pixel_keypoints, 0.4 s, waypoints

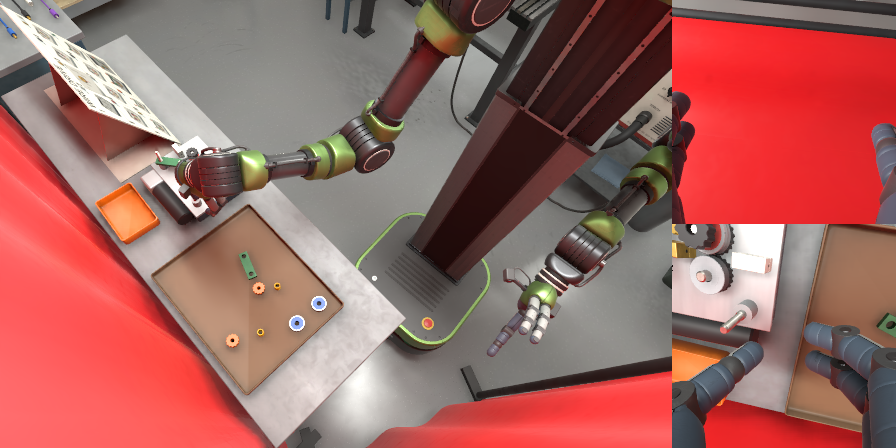R -307 -54 972, -17 34 92, 82 56 -5, 29, tips 0 -24 145, 12 23 147, -12 23 147. L 330 223 794, -66 62 -43, -12 47 87, 126, tips 0 75 145, 12 -74 147, -12 -74 147. Base. Camera 1857, 7 -43 -90

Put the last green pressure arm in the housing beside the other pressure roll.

R390485488383520480408519492t500500501i500500500m500500500 L700608500655686500692659500i500500500m500500500 B500500500
